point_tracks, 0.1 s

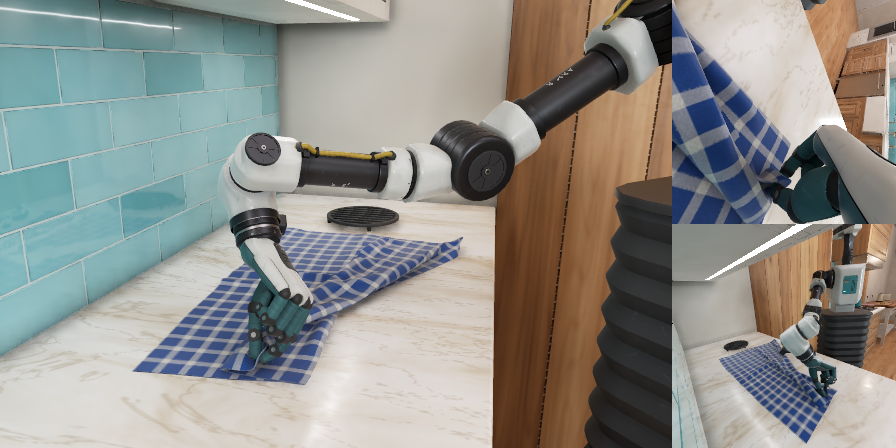R -94 161 704, -37 92 -14, 89 31 -33, 0, tips 16 40 123, 16 54 124, 7 45 63, -10 43 56, -22 42 51. Camera 376, 0 -96 -27
0: (296.0, 262.3, 0.721)
1: (253.5, 347.8, 0.708)
2: (266.9, 353.9, 0.701)
3: (0.016, 0.040, 0.123)
4: (0.016, 0.054, 0.124)
5: (0.007, 0.045, 0.063)
6: (-0.010, 0.043, 0.056)
7: (-0.022, 0.042, 0.051)

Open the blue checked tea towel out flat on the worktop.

0: (298.0, 250.8, 0.718)
1: (255.5, 336.8, 0.703)
2: (269.0, 342.6, 0.696)
3: (0.017, 0.055, 0.117)
4: (0.018, 0.041, 0.119)
6: (-0.010, 0.044, 0.055)
7: (-0.021, 0.041, 0.051)
